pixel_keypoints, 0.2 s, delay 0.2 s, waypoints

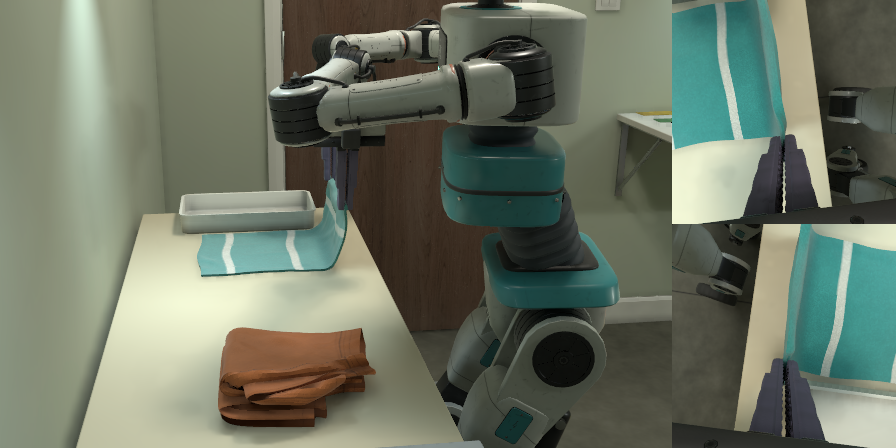R -11 -104 1807, 0 99 17, -99 2 -13, 4. L 17 -41 1610, -3 90 43, 99 -3 13, 4. Base. Camera 1344, 0 -95 -30

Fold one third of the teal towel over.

R487344499490429499481429500 L501380501503470500494470500 B500500500
